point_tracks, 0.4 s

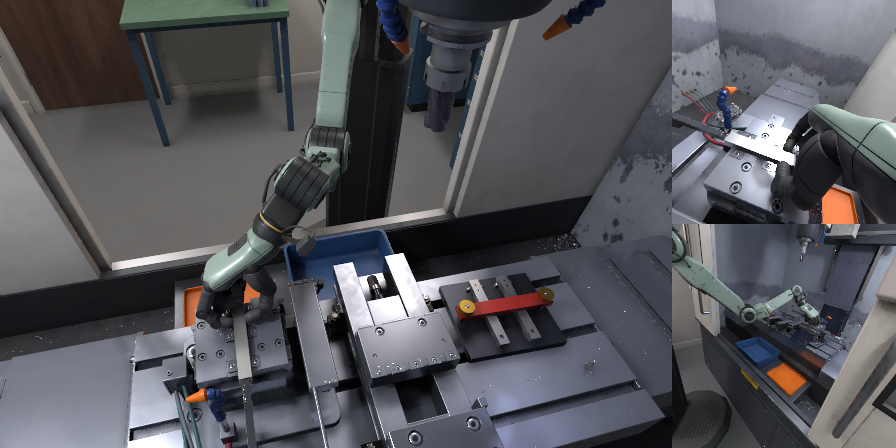R -162 169 732, 3 91 42, -98 11 -18, 8, tips 22 37 128, 24 74 131, 8 54 75, -13 51 67. Base. Camera 1730, 2 -69 -73
0: (229.4, 261.3, 0.682)
1: (246.9, 322.3, 0.734)
2: (230.3, 324.8, 0.729)
3: (0.022, 0.037, 0.128)
4: (0.024, 0.074, 0.131)
5: (0.008, 0.054, 0.075)
6: (-0.013, 0.051, 0.067)
base: (0.000, 0.000, 0.000)

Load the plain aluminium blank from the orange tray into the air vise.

0: (229.4, 261.7, 0.682)
1: (250.4, 322.1, 0.736)
2: (226.7, 325.7, 0.729)
3: (0.022, 0.028, 0.130)
4: (0.023, 0.081, 0.130)
5: (0.008, 0.052, 0.083)
6: (-0.013, 0.049, 0.073)
